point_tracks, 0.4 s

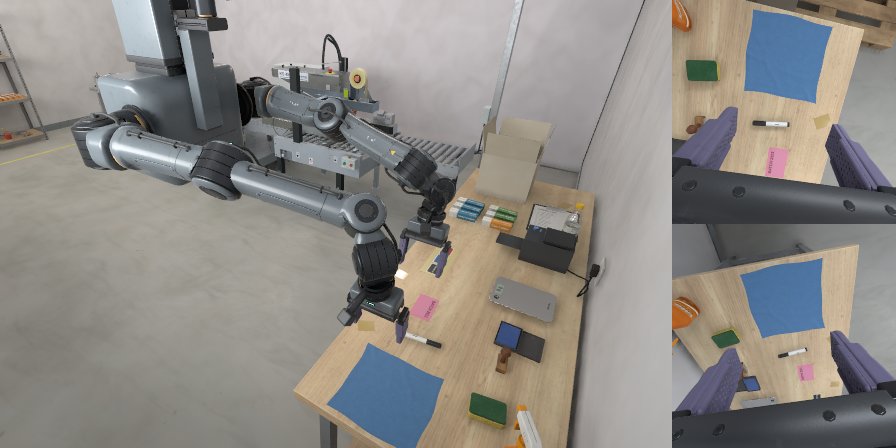R 91 215 786, 11 74 66, -85 -28 45, 94. L 219 107 962, -11 92 37, -85 -29 45, 94. Base. Camera 1898, 0 -85 -53
0: (375.6, 289.0, 0.706)
1: (402.2, 335.0, 0.760)
2: (354.2, 313.4, 0.812)
10: (428.5, 221.6, 0.917)
11: (398.8, 256.9, 0.987)
12: (440.2, 271.5, 0.936)
base: (0.000, 0.000, 0.000)

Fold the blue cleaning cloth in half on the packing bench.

0: (375.4, 291.9, 0.710)
1: (401.9, 337.5, 0.764)
2: (354.1, 315.8, 0.815)
10: (428.2, 224.2, 0.921)
11: (398.6, 259.1, 0.991)
12: (439.8, 273.8, 0.940)
